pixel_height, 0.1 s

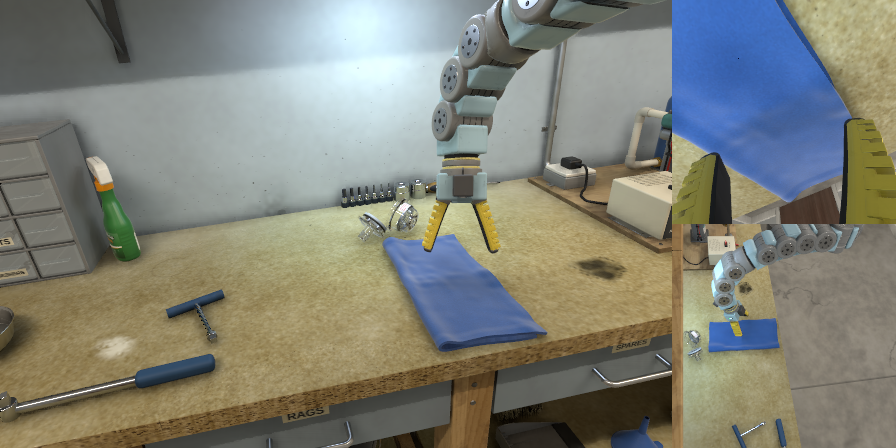R 187 380 648, -7 93 -37, 98 0 -18, 84. Base. Camera 444, -4 43 90, 100 8 0

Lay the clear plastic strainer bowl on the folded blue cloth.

R459249064500500500499 B517531464
